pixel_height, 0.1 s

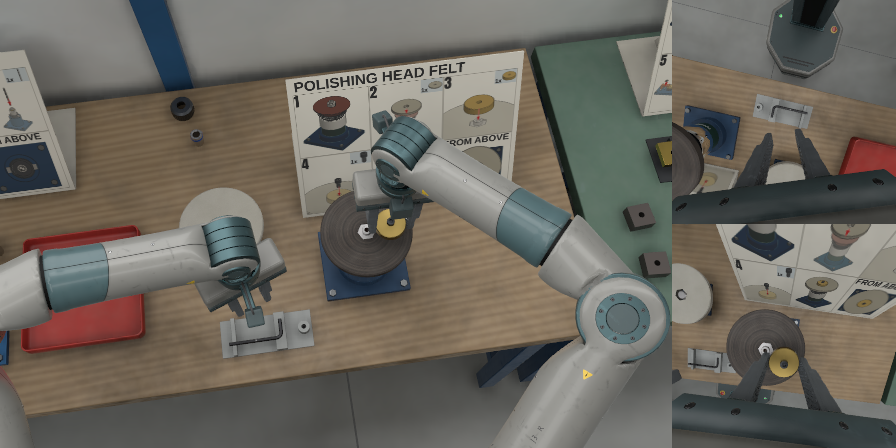R 89 1105 446, 0 100 0, 99 0 14, 52. L -143 1149 323, 0 100 0, -87 0 -50, 39. Base. Camera 1313, 0 93 37, 100 0 0

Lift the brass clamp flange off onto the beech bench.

R431223209500500500490 L257285163500511500500 B500500500
